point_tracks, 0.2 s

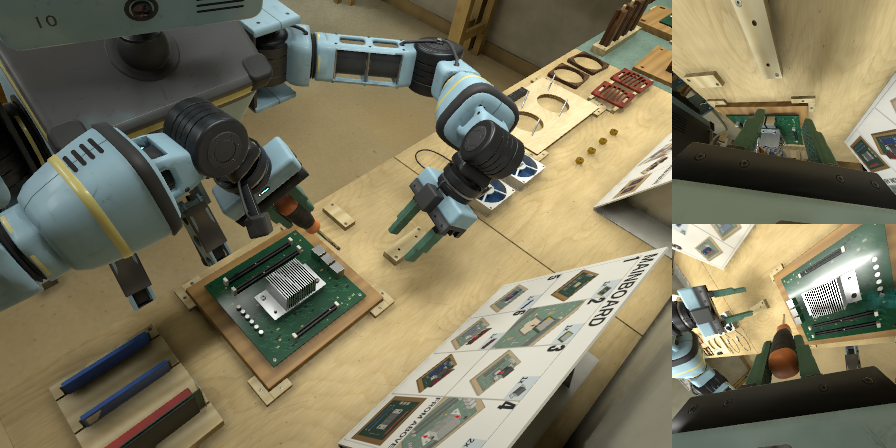R -59 -18 702, 39 37 84, -78 61 10, 29. L 117 29 826, -56 68 48, 36 72 -60, 53. Base. Camera 721, 8 -66 -75
0: (249.3, 173.1, 0.601)
1: (307.4, 200.2, 0.699)
2: (281.2, 220.9, 0.704)
10: (451.3, 190.4, 0.769)
11: (413.3, 256.2, 0.805)
12: (394.5, 224.8, 0.848)
base: (0.000, 0.000, 0.000)

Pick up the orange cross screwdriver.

0: (251.2, 171.1, 0.599)
1: (300.3, 205.9, 0.700)
2: (289.5, 214.3, 0.701)
10: (451.2, 190.3, 0.769)
11: (413.3, 256.1, 0.805)
12: (394.5, 224.7, 0.848)
